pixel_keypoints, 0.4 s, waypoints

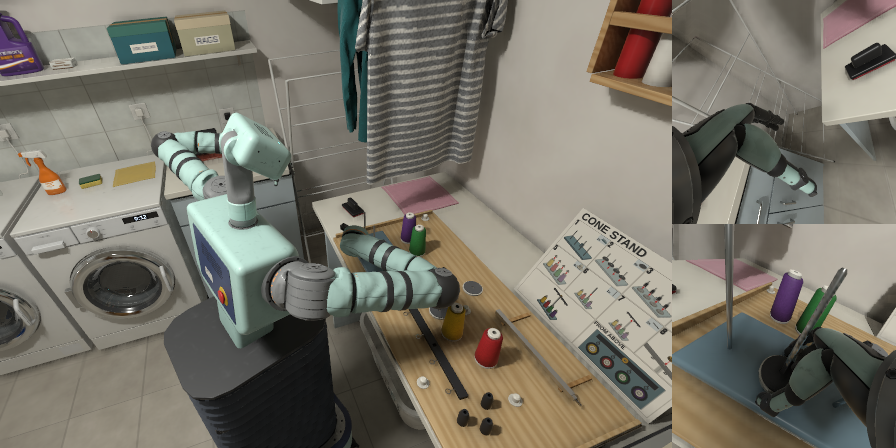R 127 101 1216, -8 49 87, 95 -23 22, 45, tips 15 0 102, 13 78 103, 5 36 61. L -203 -181 1427, 6 80 60, -54 53 -65, 81, tips 13 10 103, 18 -89 104, 3 -90 105. Base. Camera 861, -6 -80 -60

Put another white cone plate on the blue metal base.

R552468418533504424554495427t498500499i500501499m500500501 L443388500t500500500
